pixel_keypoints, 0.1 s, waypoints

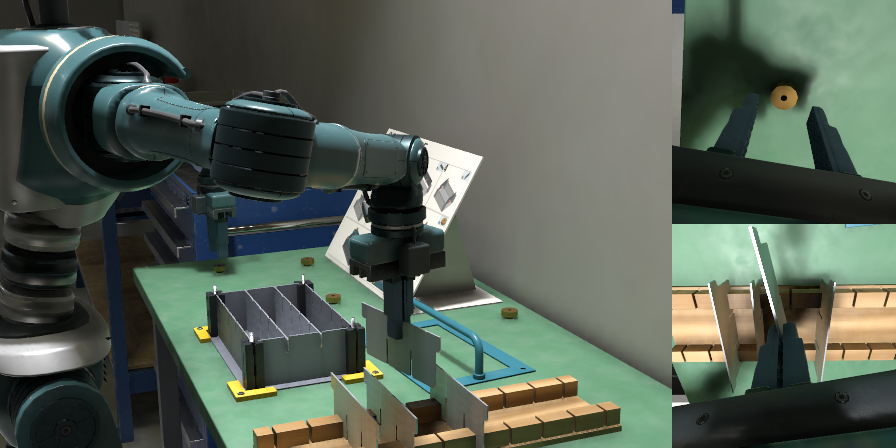R 78 128 1171, 3 97 23, 85 -15 51, 1. L -237 50 1915, 3 97 23, 41 20 -89, 46. Base. Camera 529, -3 -97 -23

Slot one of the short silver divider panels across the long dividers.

R543492525539631525549627525 L379448500387541500378530500 B500500500
